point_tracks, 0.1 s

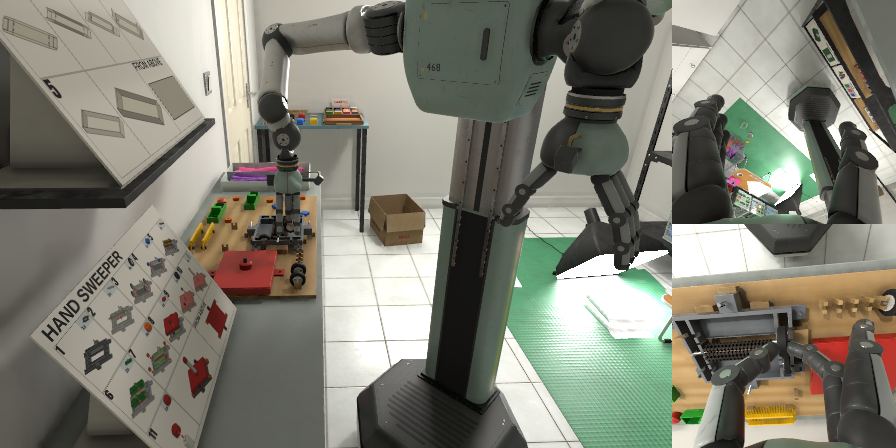R -130 -16 1244, 0 91 41, 4 41 -91, 7, tips 0 -14 145, 23 84 143, 0 10 146, -23 85 142. L 295 11 570, 0 91 41, -72 -29 63, 126, tips 0 76 145, 23 -74 147, 0 -74 147, -23 -74 147. Base. Camera 1400, 0 -91 -41
0: (287.2, 177.0, 1.194)
1: (289.3, 215.6, 1.256)
2: (288.8, 219.4, 1.231)
3: (0.000, -0.014, 0.145)
4: (0.023, 0.084, 0.143)
5: (0.000, 0.010, 0.146)
6: (-0.023, 0.085, 0.142)
10: (584.1, 139.8, 0.520)
11: (507.7, 215.7, 0.616)
12: (626.4, 249.5, 0.524)
13: (0.000, 0.076, 0.145)
14: (0.023, -0.074, 0.147)
15: (0.000, -0.074, 0.147)
16: (-0.023, -0.074, 0.147)
base: (0.000, 0.000, 0.000)

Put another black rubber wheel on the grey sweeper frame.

0: (287.4, 181.4, 1.199)
1: (289.4, 220.1, 1.257)
2: (289.0, 223.0, 1.239)
3: (0.000, -0.006, 0.142)
4: (0.023, 0.089, 0.140)
5: (0.000, -0.002, 0.141)
6: (-0.023, 0.085, 0.143)
10: (584.2, 139.7, 0.520)
11: (507.6, 215.6, 0.616)
12: (626.4, 249.5, 0.524)
